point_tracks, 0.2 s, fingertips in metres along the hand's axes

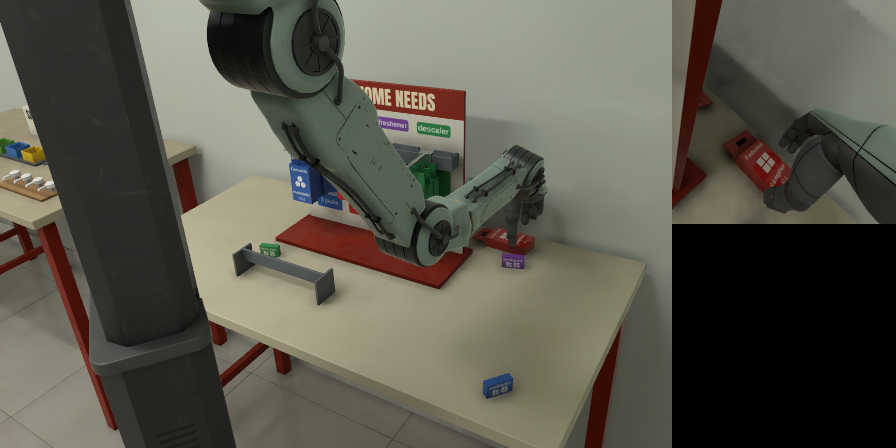R 412 9 1406, 11 82 56, 42 -55 72, 70, tips 19 12 149, 30 101 150, 8 100 150, -13 48 80. Base. Camera 1522, -9 -88 -47
0: (518.9, 181.9, 1.338)
1: (511.4, 238.0, 1.374)
2: (519.6, 216.2, 1.438)
3 thumb: (0.019, 0.012, 0.149)
4 index: (0.030, 0.101, 0.150)
5 middle: (0.008, 0.100, 0.150)
6 ring: (-0.013, 0.048, 0.080)
base: (0.000, 0.000, 0.000)

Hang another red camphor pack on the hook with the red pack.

0: (518.3, 183.3, 1.343)
1: (510.4, 239.3, 1.378)
2: (519.0, 217.7, 1.443)
3 thumb: (0.020, 0.011, 0.149)
5 middle: (0.008, 0.101, 0.150)
6 ring: (-0.013, 0.048, 0.079)
